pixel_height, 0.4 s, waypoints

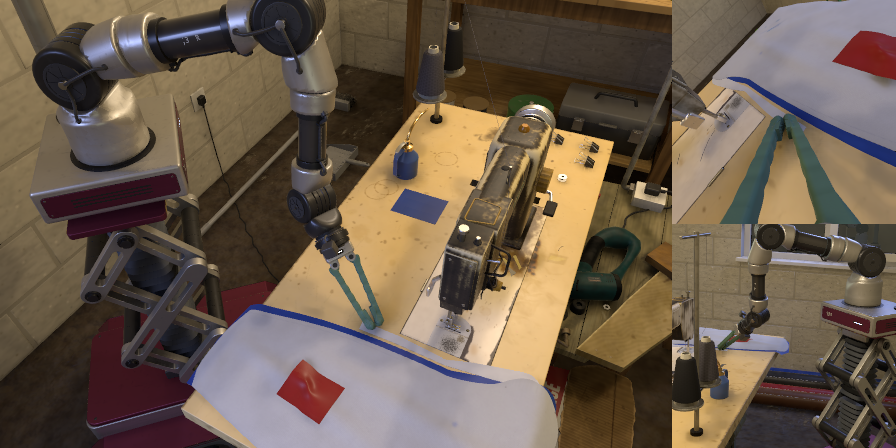R 26 836 589, 42 66 -63, -90 23 -37, 0. Camera 856, -4 70 72, 100 5 0

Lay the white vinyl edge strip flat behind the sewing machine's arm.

R371315019500500500500
